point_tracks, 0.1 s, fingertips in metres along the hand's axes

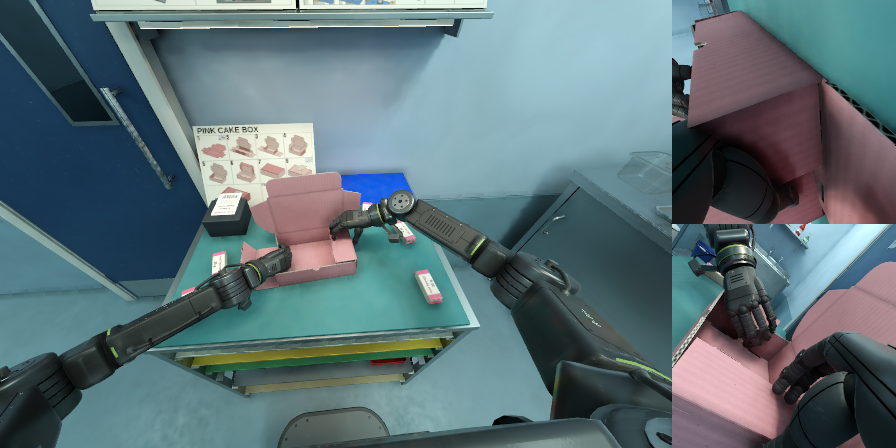R 15 43 662, -39 62 68, -92 -31 -24, 49, tips 13 -3 105, 18 58 105, 3 59 104, -10 56 102, -23 58 92. L -166 95 676, -17 -26 95, -98 14 -14, 0, tips 8 -33 103, 17 -43 105, 5 -43 106, -11 -43 101, -23 -42 91. Base. Head -5 46. Camera 1451, 0 -69 -72
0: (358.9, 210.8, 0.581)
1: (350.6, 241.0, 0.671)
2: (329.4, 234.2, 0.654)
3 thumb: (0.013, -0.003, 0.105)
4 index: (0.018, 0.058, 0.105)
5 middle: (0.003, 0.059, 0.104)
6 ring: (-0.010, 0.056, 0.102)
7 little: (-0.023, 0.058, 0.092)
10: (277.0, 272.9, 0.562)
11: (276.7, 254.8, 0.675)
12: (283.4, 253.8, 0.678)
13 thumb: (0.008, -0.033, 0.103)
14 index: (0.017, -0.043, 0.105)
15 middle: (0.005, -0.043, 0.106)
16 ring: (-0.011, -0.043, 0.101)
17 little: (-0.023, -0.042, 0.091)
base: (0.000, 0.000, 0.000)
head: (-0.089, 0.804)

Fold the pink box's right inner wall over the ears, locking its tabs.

0: (356.7, 210.4, 0.583)
1: (348.0, 240.0, 0.671)
2: (331.3, 235.1, 0.660)
3 thumb: (0.012, 0.004, 0.106)
10: (277.8, 276.3, 0.573)
11: (277.2, 255.6, 0.684)
12: (283.9, 254.6, 0.686)
13 thumb: (0.018, -0.070, 0.079)
14 index: (0.016, -0.024, 0.094)
15 middle: (0.004, -0.031, 0.099)
16 ring: (-0.010, -0.040, 0.100)
head: (-0.092, 0.803)
